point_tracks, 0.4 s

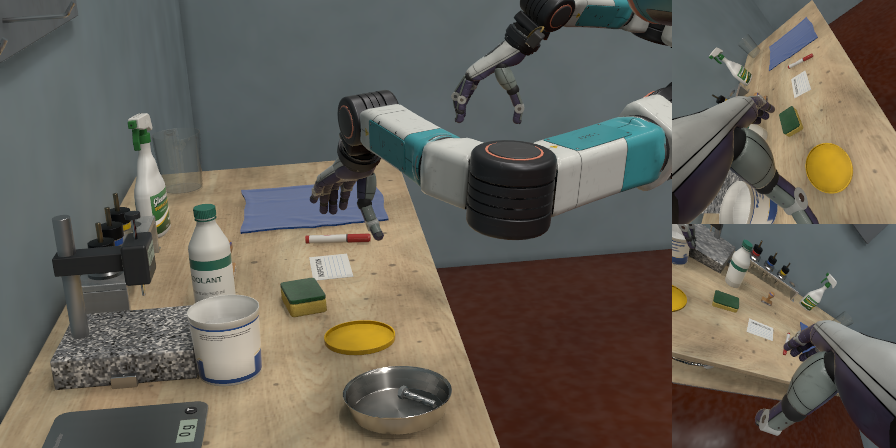R 272 -193 1841, 7 95 32, -95 -3 31, 89, tips 15 -4 122, 21 99 120, 4 100 123, -12 100 119, -29 98 100. L 35 3 1594, 7 95 32, 38 27 -89, 93, tips 15 29 110, 21 -123 106, 4 -125 110, -12 -124 107, -30 -118 84. Camera 714, -7 -95 -32
0: (484.9, 48.5, 1.803)
1: (517.1, 115.4, 1.824)
2: (456.8, 115.5, 1.858)
3: (0.015, -0.004, 0.122)
4: (0.021, 0.099, 0.120)
5: (0.004, 0.100, 0.123)
6: (-0.012, 0.100, 0.119)
7: (-0.029, 0.098, 0.100)
10: (352.2, 149.7, 1.556)
11: (372.2, 234.8, 1.544)
12: (343.4, 215.1, 1.644)
13: (0.015, 0.029, 0.110)
14: (0.021, -0.123, 0.106)
15: (0.004, -0.125, 0.110)
16: (-0.012, -0.124, 0.107)
17: (-0.030, -0.118, 0.084)

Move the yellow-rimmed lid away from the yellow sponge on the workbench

done
